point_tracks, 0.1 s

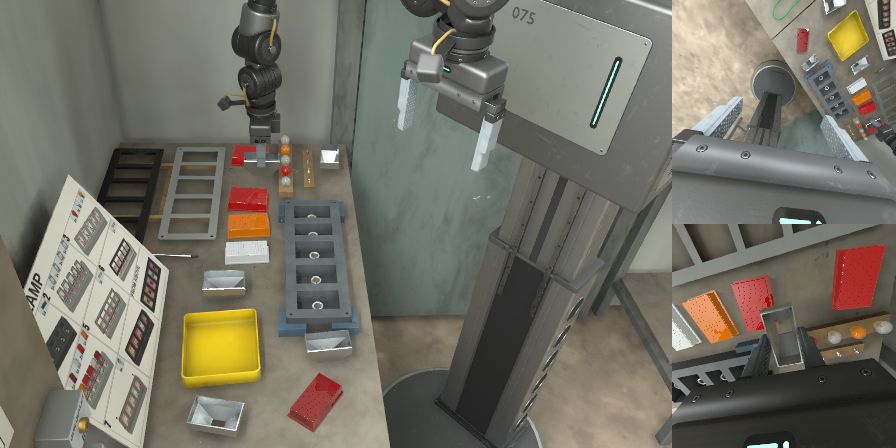R -180 -163 1471, -7 74 66, -6 -67 74, 37. L 135 -109 781, -6 75 66, -70 -50 51, 110. Base. Camera 967, 6 -75 -66
0: (259.6, 112.4, 1.392)
1: (260.1, 162.5, 1.450)
2: (260.8, 148.6, 1.493)
10: (458.5, 50.2, 0.702)
11: (402.2, 117.0, 0.814)
12: (482.5, 160.7, 0.748)
base: (0.000, 0.000, 0.000)

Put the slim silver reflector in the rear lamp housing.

0: (272.0, 123.4, 1.363)
1: (272.0, 173.3, 1.423)
2: (272.4, 160.3, 1.461)
10: (458.8, 50.3, 0.701)
11: (402.3, 117.0, 0.814)
12: (482.7, 160.8, 0.748)
